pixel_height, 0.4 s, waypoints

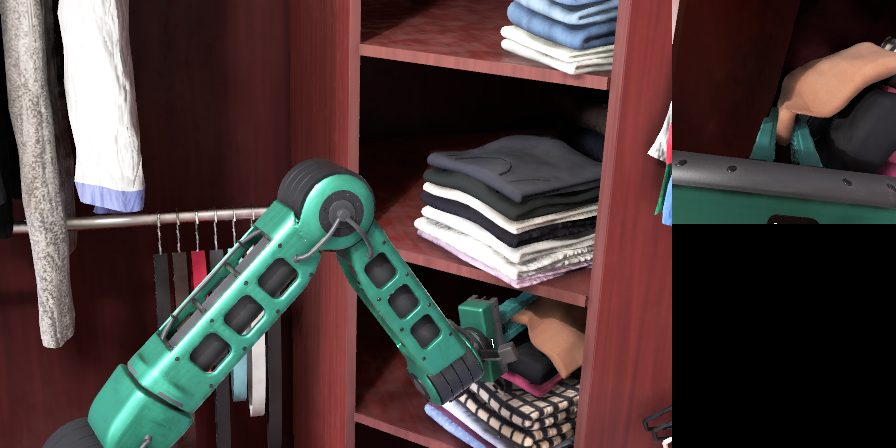R 332 761 1610, 65 -7 76, 19 98 -6, 17. Camera 1009, 0 36 93, 100 -1 0

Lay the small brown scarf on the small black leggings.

R515304242503500507483
